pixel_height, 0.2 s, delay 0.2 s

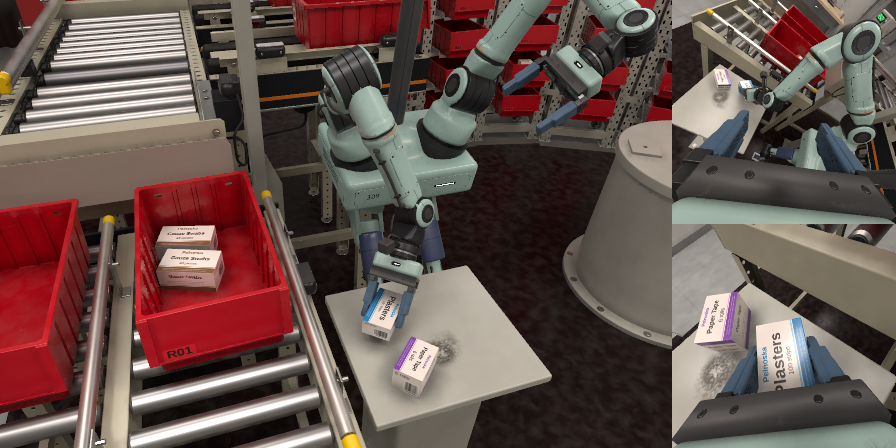R 97 738 667, -30 70 -65, -91 0 42, 62. L 356 371 855, -81 55 -19, -44 -37 82, 94. Camera 787, 0 60 80, 100 0 0

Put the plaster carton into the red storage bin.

R383297100500500500490 L525106415
